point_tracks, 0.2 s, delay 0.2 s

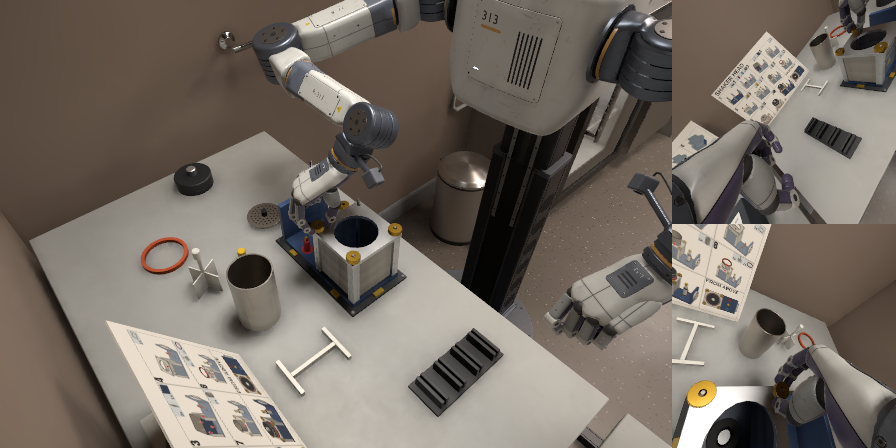R -35 2 908, 4 70 71, -98 15 -10, 17, tips 13 29 124, 24 60 125, 6 62 126, -11 43 56, -22 42 51. L 335 143 657, 4 70 72, 97 -20 15, 20, tips 17 -23 106, 17 -72 108, 6 -44 74, -10 -40 66, -22 -39 59. Base. Camera 1678, -3 -70 -71
0: (311.9, 174.9, 0.823)
1: (326.0, 222.5, 0.910)
2: (306.7, 225.4, 0.906)
3: (0.013, 0.029, 0.124)
4: (0.024, 0.060, 0.125)
5: (0.006, 0.062, 0.126)
6: (-0.011, 0.043, 0.056)
7: (-0.022, 0.042, 0.051)
10: (611.2, 272.3, 0.571)
11: (591.4, 323.4, 0.660)
12: (565.3, 330.2, 0.654)
13: (0.017, -0.023, 0.106)
14: (0.017, -0.072, 0.108)
15: (0.006, -0.044, 0.074)
16: (-0.010, -0.040, 0.066)
17: (-0.022, -0.039, 0.059)
base: (0.000, 0.000, 0.000)

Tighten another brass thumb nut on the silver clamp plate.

0: (312.0, 174.9, 0.823)
1: (321.9, 223.2, 0.909)
2: (311.0, 223.9, 0.909)
3: (0.021, 0.056, 0.114)
4: (0.022, 0.051, 0.121)
5: (0.005, 0.045, 0.118)
6: (-0.010, 0.042, 0.056)
7: (-0.022, 0.042, 0.052)
10: (611.3, 272.1, 0.572)
11: (591.2, 323.2, 0.660)
12: (565.4, 330.0, 0.654)
15: (0.006, -0.043, 0.073)
17: (-0.021, -0.039, 0.059)
